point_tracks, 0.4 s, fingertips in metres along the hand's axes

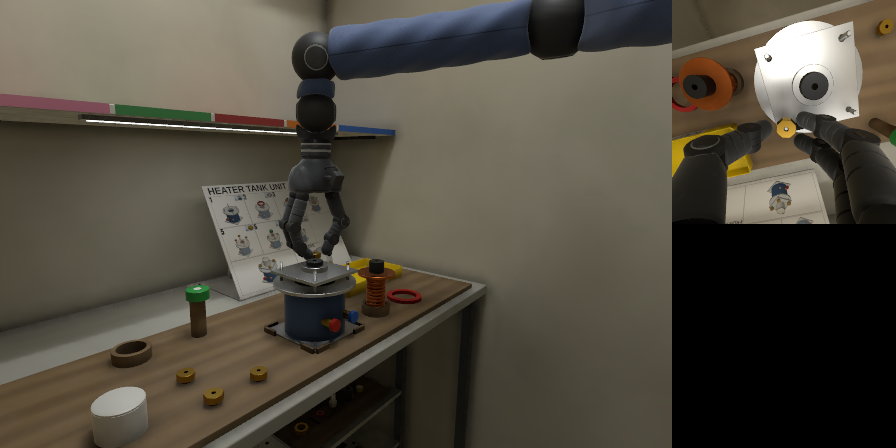R -41 46 801, -1 98 17, -86 8 -51, 28, tips 0 -26 177, 15 24 179, -15 24 178. Base. Camera 344, 1 -99 -17
0: (314.9, 186.4, 0.780)
1: (325.0, 244.6, 0.813)
2: (304.2, 247.2, 0.789)
3 thumb: (0.000, -0.026, 0.177)
4 index: (0.015, 0.024, 0.179)
5 middle: (-0.015, 0.024, 0.178)
base: (0.000, 0.000, 0.000)

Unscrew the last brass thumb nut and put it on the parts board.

0: (314.6, 188.4, 0.780)
1: (326.3, 247.5, 0.804)
2: (302.8, 248.1, 0.797)
